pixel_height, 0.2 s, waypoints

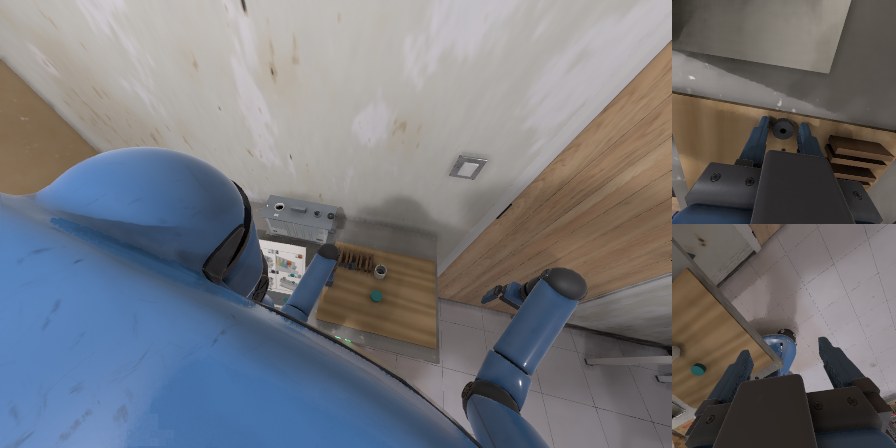R 516 720 181, 0 100 0, 79 0 -62, 94. L -26 909 354, 0 100 0, 23 0 97, 41. Base. Head 38 55. Camera 936, 0 82 57, 100 0 0

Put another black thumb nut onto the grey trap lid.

L329278022500501500500 B500500500
